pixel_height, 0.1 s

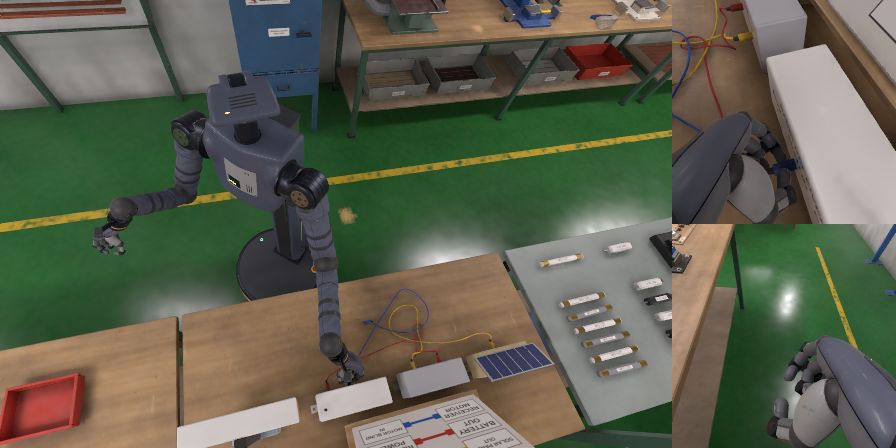R -692 1136 475, 6 90 -44, -98 14 15, 11, tips 17 29 106, 18 66 108, 6 44 74, -10 40 66, -22 39 60. L 146 1273 82, -14 83 -54, -92 -31 -23, 1, tips 16 -35 106, 18 -57 109, 7 -45 63, -10 -43 56, -22 -41 51. Base. Camera 1310, 7 87 49, 100 -8 0

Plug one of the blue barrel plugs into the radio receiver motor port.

R112254174500500500499t500500500i500500500m500500500r500500500l500500500 L348385039499500500499t504480487i504519487m500500500r500500500l500500500 B500500500
